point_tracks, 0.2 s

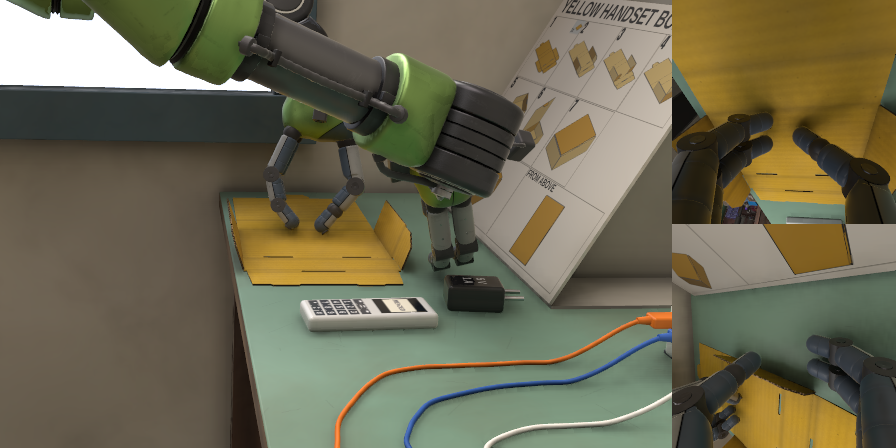R 102 5 1006, 9 57 82, 22 79 -57, 40, tips 0 -29 146, 12 28 147, -12 28 146. L -30 -8 1114, -14 99 -3, 99 14 -7, 17, tips 0 16 145, 12 -18 146, -12 -17 147. Base. Camera 293, 4 -97 -25
0: (437.9, 152.2, 0.908)
1: (430.1, 204.3, 1.024)
2: (447.0, 252.5, 0.989)
3: (0.000, -0.029, 0.146)
4: (0.012, 0.028, 0.147)
5: (-0.012, 0.028, 0.146)
10: (323.4, 107.9, 1.118)
11: (324.0, 218.5, 1.113)
12: (291.0, 213.7, 1.116)
13: (0.000, 0.016, 0.145)
14: (0.012, -0.018, 0.146)
15: (-0.012, -0.017, 0.147)
base: (0.000, 0.000, 0.000)

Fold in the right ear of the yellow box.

0: (424.7, 156.0, 0.918)
1: (418.6, 205.6, 1.034)
2: (436.3, 253.4, 1.001)
5: (-0.012, 0.028, 0.147)
10: (320.1, 118.0, 1.121)
11: (321.3, 228.6, 1.115)
12: (285.0, 223.0, 1.118)
13: (0.000, 0.022, 0.147)
14: (0.012, -0.014, 0.147)
